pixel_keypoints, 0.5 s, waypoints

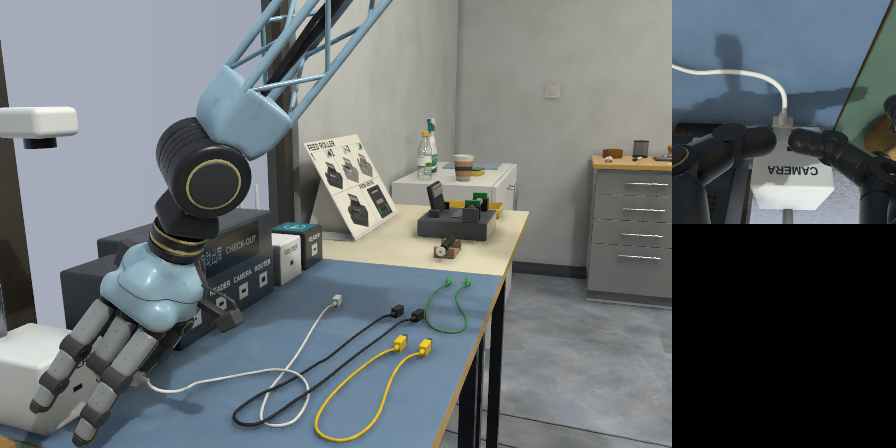R -243 177 691, -39 85 35, -39 19 -90, 9, tips 0 -19 158, 30 96 175, 0 14 160, -30 97 176. Camera 382, -1 -98 -21

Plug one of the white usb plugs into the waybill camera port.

R316610500294726493281736504t500504498i500500501m500495497r500498500
